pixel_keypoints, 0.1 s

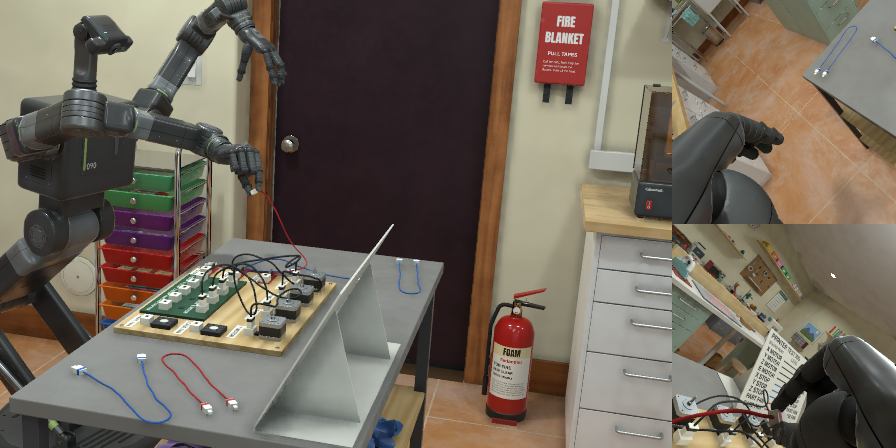R -184 -81 2023, 30 88 -38, 57 -48 -66, 0, tips 8 37 124, 17 56 126, 7 45 63, -10 43 56, -22 41 51. L -214 -394 2438, -5 97 25, -88 -16 45, 96, tips 15 12 123, 21 -106 124, 4 -106 125, -13 -107 122, -28 -104 102. Base. Camera 1498, 5 -97 -25

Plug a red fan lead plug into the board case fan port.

R391368487405438488409431488t507520493i503481492m500500500r500500500l500500500 L423216500 B500500500
